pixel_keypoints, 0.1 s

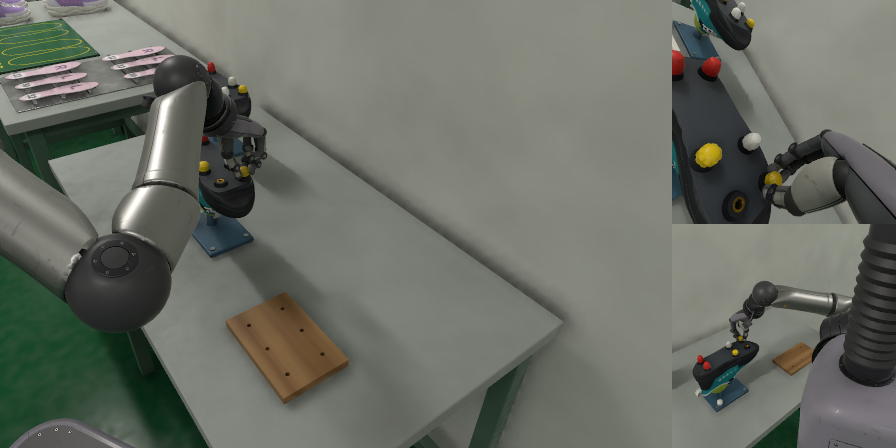R -149 -88 829, -2 80 61, 62 -47 63, 10, tips 12 27 105, 20 49 106, 5 50 105, -9 34 54. Base. Camera 619, 2 -80 -61

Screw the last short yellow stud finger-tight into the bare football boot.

R400312502401418508413415494t502519493i498490496m500492496r500500498 B500500500
